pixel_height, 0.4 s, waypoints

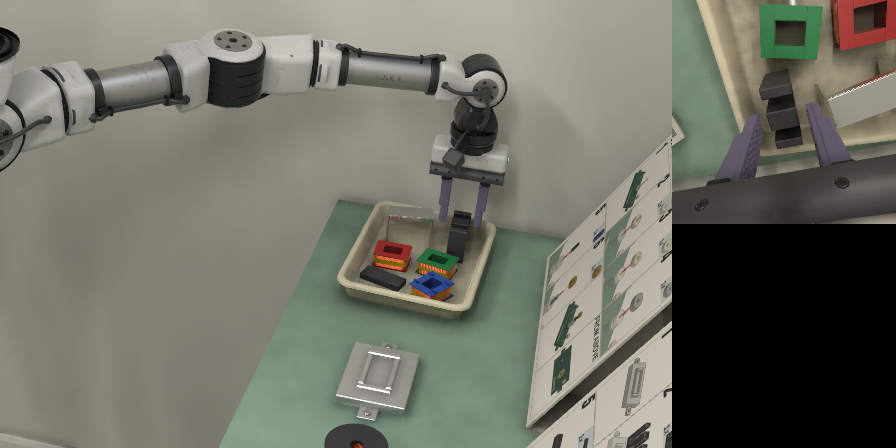R 253 851 1492, -1 100 0, -98 -1 21, 42. Camera 921, 4 51 86, 100 -7 0

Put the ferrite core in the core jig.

R458226047500500500500
